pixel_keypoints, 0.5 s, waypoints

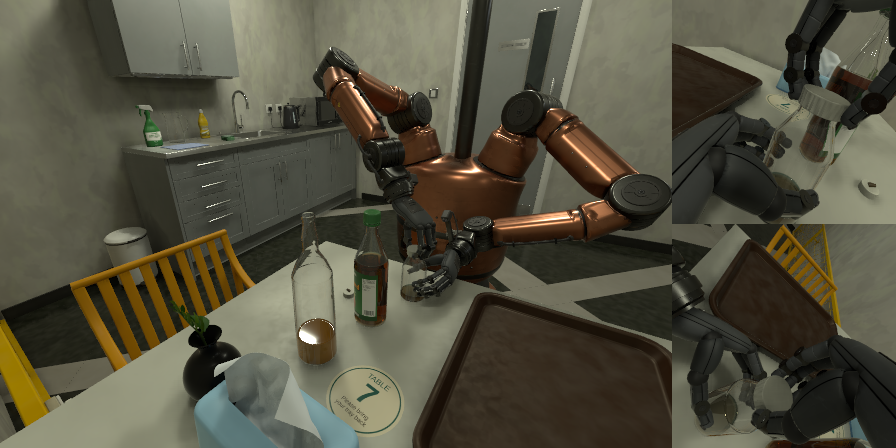R 174 55 644, 3 92 38, 54 31 -78, 30, tips 13 16 104, 18 58 105, 3 59 104, -11 53 102. L 175 119 676, -93 34 15, 1 -39 92, 47, tips 12 -12 104, 18 -72 106, 4 -72 105, -11 -72 102. Camera 426, -3 -92 -39

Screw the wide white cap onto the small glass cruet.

R583459500574533496583544507t502515497i499493498m501496499r500499500 L629552499574569489579587509t501486498i500508500m500505499r500502500
